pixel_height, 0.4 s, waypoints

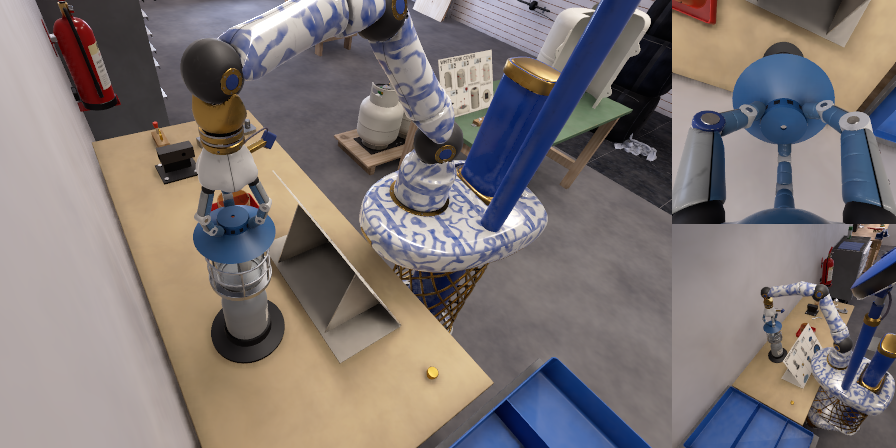R -129 452 443, 0 100 0, 41 0 -91, 48, tips 0 -32 146, 27 16 146, -29 17 146. Base. Camera 839, 7 71 70, 99 -10 0

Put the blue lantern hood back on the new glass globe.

R233218383500500500485t501517494i478489491m523488491 B500500500
